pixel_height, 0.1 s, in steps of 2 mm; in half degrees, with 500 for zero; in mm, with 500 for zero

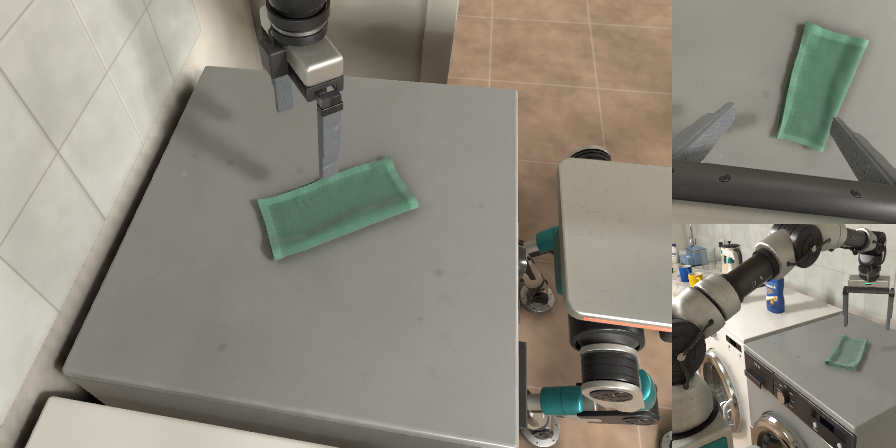R -73 549 533, -6 100 -1, 46 2 -89, 128. Camera 1516, -5 82 57, 100 6 0

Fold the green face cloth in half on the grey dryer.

R327124488500501494500
